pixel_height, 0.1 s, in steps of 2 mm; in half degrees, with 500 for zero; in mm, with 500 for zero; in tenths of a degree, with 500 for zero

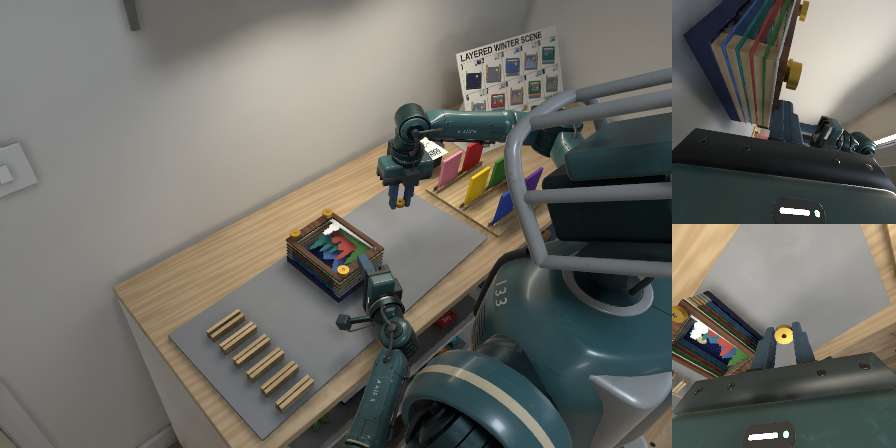R 167 759 875, 0 100 0, 96 0 29, 23. L 81 800 728, -28 5 96, -1 -100 5, 0. Base. Camera 1694, 2 69 72, 100 -3 0

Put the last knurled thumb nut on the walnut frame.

R395206467500483500477 L362262444498500499501
